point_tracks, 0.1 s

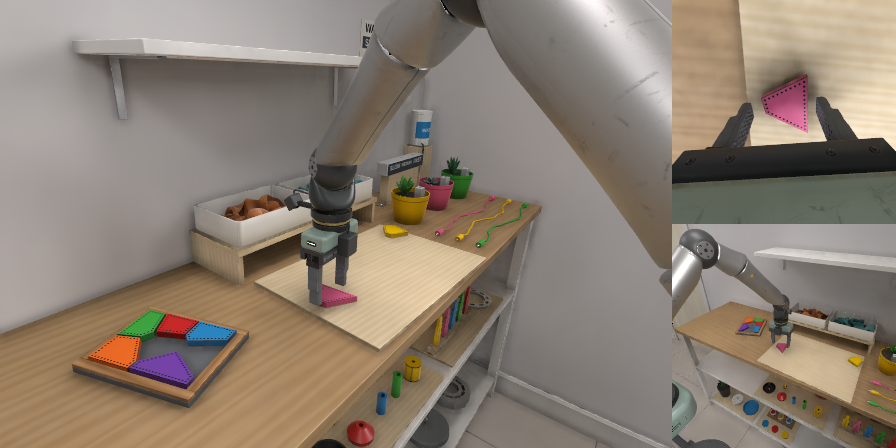R -13 115 713, -4 93 36, 53 -29 80, 72. Base. Camera 401, 3 -93 -36
0: (329.9, 224.6, 0.670)
1: (313.0, 297.6, 0.677)
2: (341.1, 276.5, 0.750)
base: (0.000, 0.000, 0.000)

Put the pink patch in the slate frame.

0: (330.4, 228.9, 0.673)
1: (313.5, 301.5, 0.680)
2: (341.4, 280.1, 0.753)
